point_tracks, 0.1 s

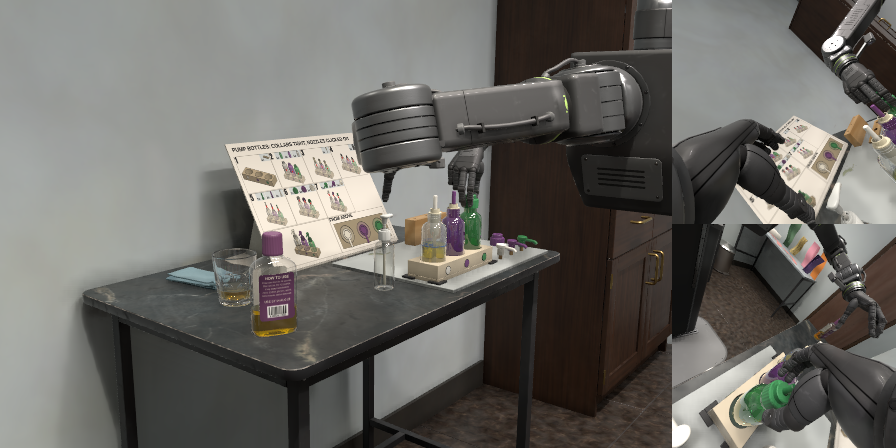R 285 -52 1477, 1 98 20, -45 18 -87, 43, tips 13 11 105, 20 67 105, 5 67 106, -8 34 55, -18 33 50. L 85 -87 1292, -7 62 78, 9 78 -62, 80, tips 13 7 104, 18 -86 105, 3 -85 106, -11 -86 103, -24 -86 87. Base. Camera 397, -1 -98 -20
0: (471.6, 141.6, 1.453)
1: (473.8, 196.2, 1.505)
2: (465.5, 200.7, 1.449)
3: (0.013, 0.011, 0.105)
4: (0.020, 0.067, 0.105)
5: (0.005, 0.067, 0.106)
6: (-0.008, 0.034, 0.055)
7: (-0.018, 0.033, 0.050)
10: (389.3, 129.1, 1.199)
11: (384.8, 196.7, 1.261)
12: (377.5, 156.8, 1.323)
13: (0.013, 0.007, 0.104)
14: (0.018, -0.086, 0.105)
15: (0.003, -0.085, 0.106)
16: (-0.011, -0.086, 0.103)
17: (-0.024, -0.086, 0.087)
base: (0.000, 0.000, 0.000)

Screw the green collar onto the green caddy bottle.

0: (471.5, 141.9, 1.453)
1: (473.3, 196.7, 1.502)
2: (466.0, 200.7, 1.453)
3: (0.012, 0.017, 0.105)
4: (0.020, 0.061, 0.105)
5: (0.005, 0.061, 0.106)
6: (-0.008, 0.034, 0.054)
7: (-0.018, 0.033, 0.049)
10: (389.2, 129.2, 1.199)
11: (384.8, 196.7, 1.262)
12: (377.5, 156.8, 1.323)
13: (0.013, 0.007, 0.105)
15: (0.004, -0.086, 0.106)
16: (-0.011, -0.086, 0.102)
17: (-0.023, -0.086, 0.087)
